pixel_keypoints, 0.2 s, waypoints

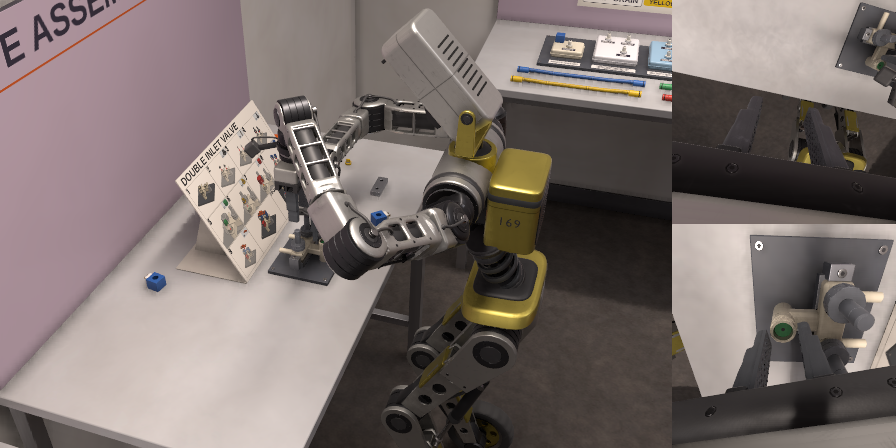R -29 28 1868, 2 81 58, -100 -3 8, 29. L -73 -31 1535, 2 81 58, 34 -55 76, 44. Base. Camera 1190, -2 -81 -58

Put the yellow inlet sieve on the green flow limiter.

R486444500498507500478506500 L459398500468463500456488500 B500500500
